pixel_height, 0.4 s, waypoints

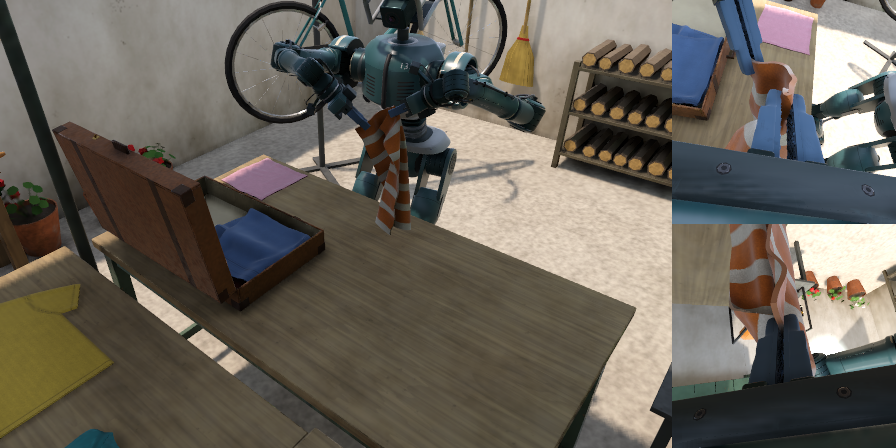R 66 631 1419, 70 71 -4, 6 0 100, 3. L 147 588 1402, -64 54 54, 65 0 76, 7. Base. Camera 1013, -1 56 83, 100 2 0

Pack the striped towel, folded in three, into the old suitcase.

R364111412504518508499 L392112420502500503499 B500500500
